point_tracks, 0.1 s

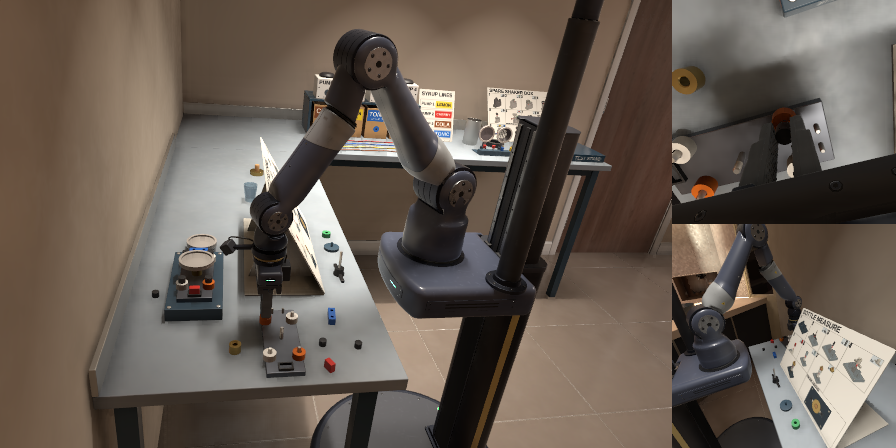R -150 180 1057, -11 90 43, -20 -44 88, 15. Base. Camera 676, 11 -90 -43
0: (267.6, 258.7, 1.006)
1: (265.3, 312.6, 1.042)
2: (264.1, 302.9, 1.072)
base: (0.000, 0.000, 0.000)

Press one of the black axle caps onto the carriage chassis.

0: (267.6, 259.3, 1.007)
1: (265.1, 312.2, 1.045)
2: (264.1, 304.2, 1.070)
